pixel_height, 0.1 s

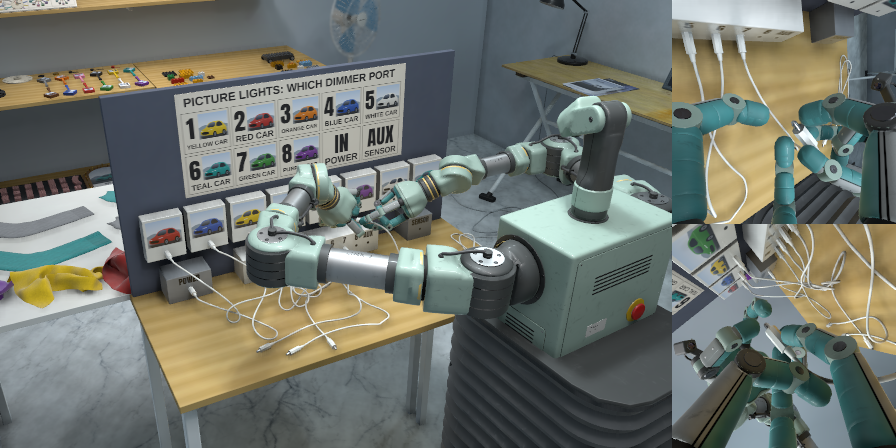R 77 747 1424, -88 44 -17, 36 40 -84, 19, tips 0 28 102, 8 2 146, -15 6 150. L 42 755 1433, 38 71 59, 38 -70 60, 28, tips 0 22 133, 19 -11 133, -19 -10 132. Base. Camera 924, 0 47 88, 100 0 0

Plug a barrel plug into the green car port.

R366220178500500500485t500500499i492500497m508498497 L345218180500500500501t500500500i500500500m500500500 B500500500
